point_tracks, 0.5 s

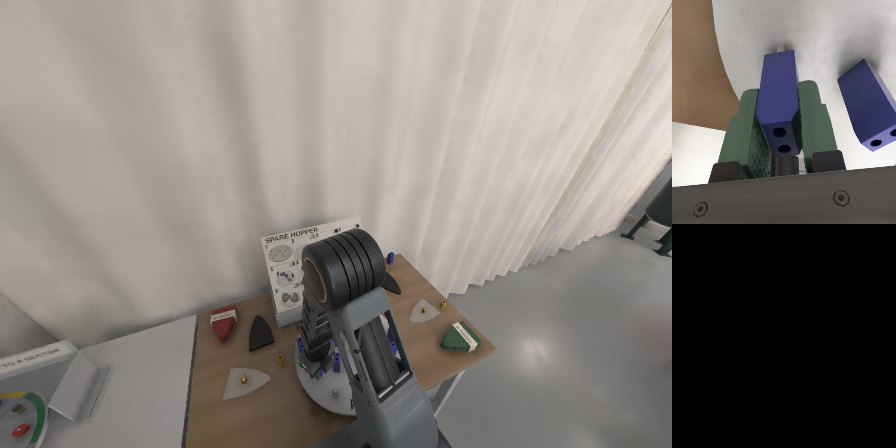R -54 438 682, -1 84 54, 66 -40 63, 22. Base. Camera 1643, 0 -84 -54
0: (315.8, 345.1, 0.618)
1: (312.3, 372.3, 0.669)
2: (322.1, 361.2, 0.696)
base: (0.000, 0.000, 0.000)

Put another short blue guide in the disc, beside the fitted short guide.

0: (315.8, 347.6, 0.624)
1: (313.7, 373.0, 0.679)
2: (321.0, 364.6, 0.699)
